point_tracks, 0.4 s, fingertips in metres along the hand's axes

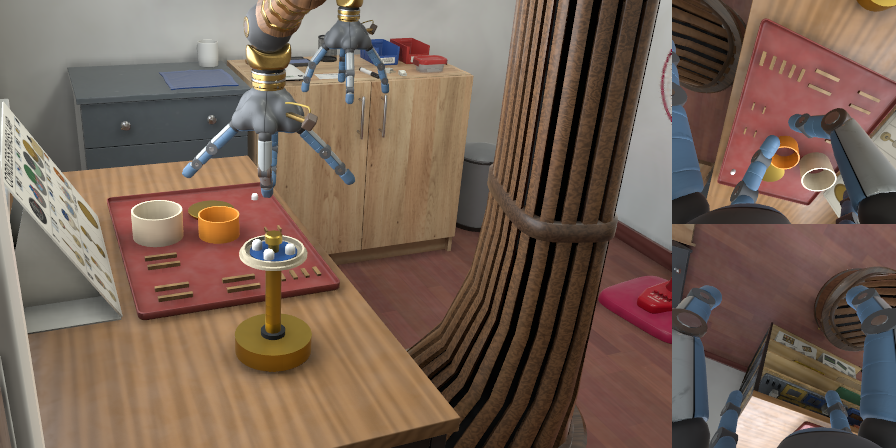R 26 -375 2050, -4 91 42, 9 42 -90, 195, tips 0 -110 179, 109 0 179, 0 109 179, -109 0 179. L -123 -74 1369, -4 91 42, -2 42 -91, 24, tips 0 22 179, 146 0 158, 0 -22 179, -146 0 158. Base. Camera 681, 4 -91 -42
0: (346.5, 41.6, 2.000)
1: (340.9, 76.2, 2.147)
2: (348.6, 96.5, 1.953)
3 thumb: (0.000, -0.110, 0.179)
4 index: (0.109, 0.000, 0.179)
5 middle: (0.000, 0.109, 0.179)
6 ring: (-0.109, 0.000, 0.179)
10: (267.7, 119.2, 1.319)
11: (266.5, 187.2, 1.349)
12: (269.0, 178.2, 1.389)
13 thumb: (0.000, 0.022, 0.179)
14 index: (0.146, 0.000, 0.158)
15 middle: (0.000, -0.022, 0.179)
16 ring: (-0.146, 0.000, 0.158)
base: (0.000, 0.000, 0.000)

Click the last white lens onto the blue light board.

0: (346.5, 41.8, 2.000)
1: (340.8, 76.4, 2.148)
2: (348.6, 96.6, 1.953)
10: (262.8, 117.2, 1.412)
11: (262.3, 180.9, 1.442)
12: (263.6, 172.5, 1.483)
14 index: (0.145, 0.000, 0.158)
16 ring: (-0.145, 0.000, 0.158)
